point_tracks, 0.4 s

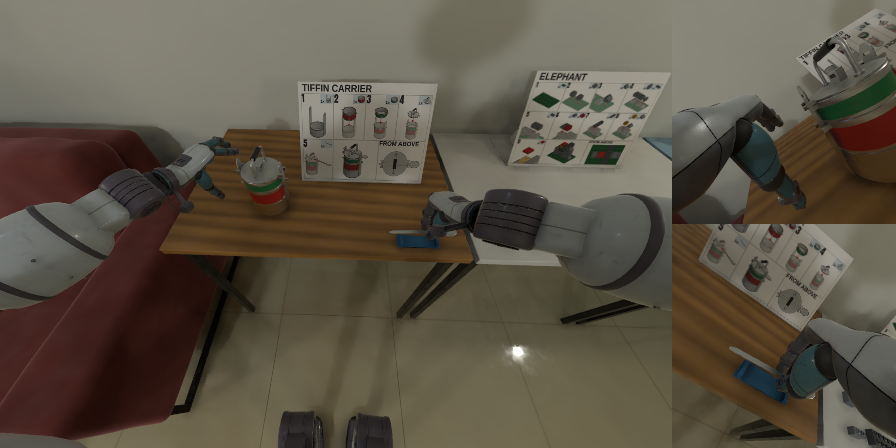R 253 16 605, 0 54 84, 1 -84 54, 5, tips 21 44 153, 30 69 155, 6 70 154. L -340 -160 692, 19 4 98, -26 97 1, 119, tips 22 14 151, 29 -128 154, 5 -130 155. Base. Head 3 54. Camera 560, 0 -59 -81
0: (447.5, 201.1, 0.504)
1: (429.9, 232.9, 0.598)
2: (427.8, 224.9, 0.611)
3: (0.021, 0.044, 0.153)
4: (0.030, 0.069, 0.155)
5: (0.006, 0.070, 0.154)
10: (193.8, 158.7, 0.574)
11: (219.4, 193.0, 0.693)
12: (230.8, 149.5, 0.691)
13: (0.022, 0.014, 0.151)
14: (0.029, -0.128, 0.154)
15: (0.005, -0.130, 0.155)
base: (0.000, 0.000, 0.000)
head: (0.051, 0.942)

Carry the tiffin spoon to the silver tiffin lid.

0: (446.0, 189.6, 0.485)
1: (427.9, 223.5, 0.580)
2: (426.3, 217.2, 0.591)
3: (0.023, 0.058, 0.149)
4: (0.029, 0.059, 0.152)
5: (0.006, 0.067, 0.153)
10: (193.8, 158.7, 0.574)
11: (219.4, 193.0, 0.693)
12: (230.8, 149.5, 0.692)
14: (0.029, -0.130, 0.154)
15: (0.005, -0.131, 0.155)
